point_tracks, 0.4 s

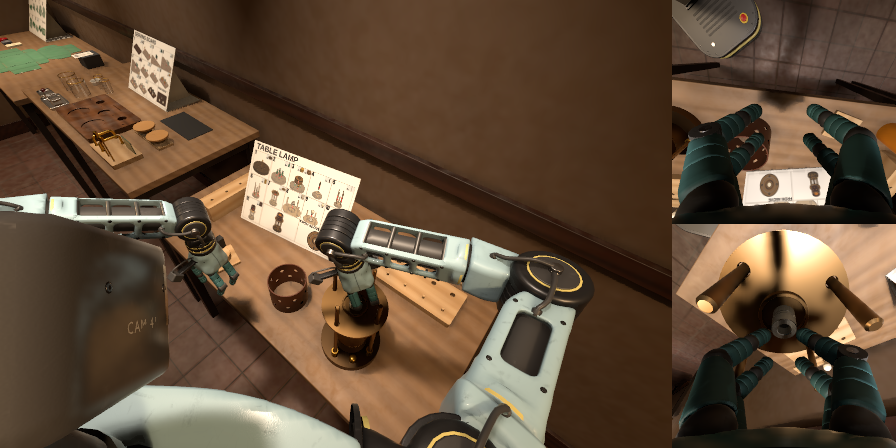R 63 155 692, 26 62 74, -19 -72 67, 25, tips 18 -21 131, 19 21 131, -19 21 131, -19 -21 131. L -297 140 772, -4 68 73, -83 -43 36, 45, tips 19 31 131, 19 -30 131, -19 -31 131, -19 31 131. Base. Camera 857, 2 -69 -72
0: (351.0, 263.9, 0.604)
1: (365.5, 300.8, 0.677)
2: (360.4, 283.3, 0.707)
3: (0.018, -0.021, 0.131)
4: (0.019, 0.021, 0.131)
5: (-0.019, 0.021, 0.131)
6: (-0.019, -0.021, 0.131)
10: (203.6, 249.2, 0.684)
11: (207.7, 272.3, 0.784)
12: (225.8, 285.3, 0.761)
13: (0.019, 0.031, 0.131)
14: (0.019, -0.030, 0.131)
15: (-0.019, -0.031, 0.131)
16: (-0.019, 0.031, 0.131)
base: (0.000, 0.000, 0.000)

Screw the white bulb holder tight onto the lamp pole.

0: (351.1, 270.5, 0.611)
1: (366.5, 302.4, 0.691)
2: (356.7, 286.1, 0.719)
4: (0.019, 0.022, 0.131)
5: (-0.019, 0.020, 0.131)
10: (203.8, 249.1, 0.684)
11: (207.8, 272.1, 0.784)
12: (226.0, 285.2, 0.761)
13: (0.019, 0.030, 0.131)
15: (-0.019, -0.030, 0.131)
